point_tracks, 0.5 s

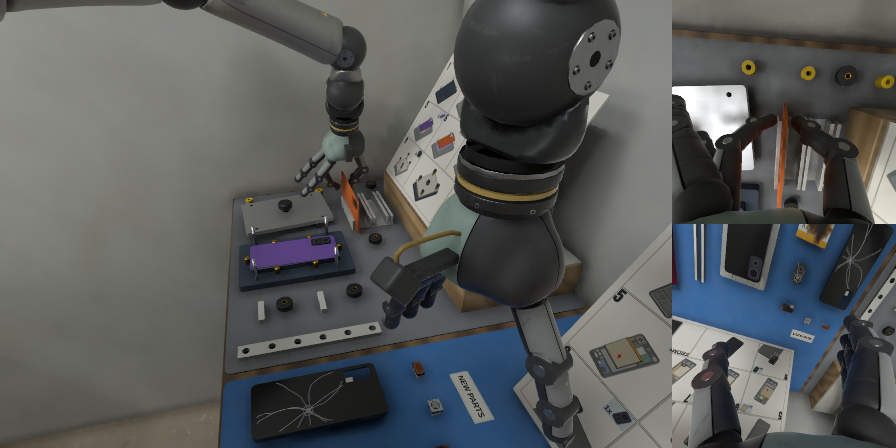R 113 107 332, 5 85 53, -57 -41 71, 126, tips 0 -75 145, 23 74 147, 0 74 147, -23 74 147. L 17 -95 935, 0 70 72, 98 -14 13, 15, tips 0 17 145, 23 -103 129, 0 -15 146, -23 -96 135. Base. Camera 464, -5 -85 -53
0: (494.3, 230.5, 0.268)
1: (555.5, 419.2, 0.279)
2: (409.2, 303.3, 0.384)
3: (0.000, -0.075, 0.145)
4: (0.023, 0.074, 0.147)
5: (0.000, 0.074, 0.147)
6: (-0.023, 0.074, 0.147)
10: (343.1, 138.6, 0.849)
11: (349.5, 181.3, 0.937)
12: (335.0, 183.1, 0.932)
13: (0.000, 0.017, 0.145)
14: (0.023, -0.103, 0.129)
15: (0.000, -0.015, 0.146)
16: (-0.023, -0.096, 0.135)
base: (0.000, 0.000, 0.000)

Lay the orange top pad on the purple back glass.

0: (494.7, 231.1, 0.268)
1: (555.8, 420.0, 0.279)
2: (409.3, 303.8, 0.383)
10: (342.9, 140.8, 0.852)
11: (348.4, 183.1, 0.941)
12: (336.1, 184.7, 0.937)
13: (0.000, 0.013, 0.145)
15: (0.000, -0.011, 0.146)
16: (-0.023, -0.103, 0.129)
